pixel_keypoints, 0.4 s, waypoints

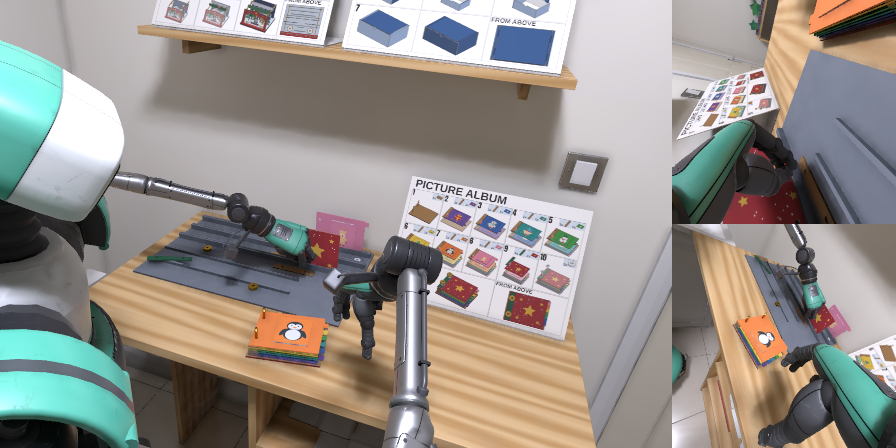R 30 179 782, -8 90 44, -39 -43 81, 86, tips 16 -4 124, 24 97 126, 6 97 125, -10 41 66, -21 39 60. L -87 95 1186, 24 52 82, -91 -17 38, 0, tips 14 -45 123, 24 -49 125, 6 -52 124, -10 -43 56, -22 -42 51. Base. Camera 679, 8 -89 -45

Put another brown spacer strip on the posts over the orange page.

R524566499530687502504631497t500500500i500500500m500500500r500500499l501500500 L439509521453542519461547515t502487495i498507497m499505497r500500500l501501501 B500500500
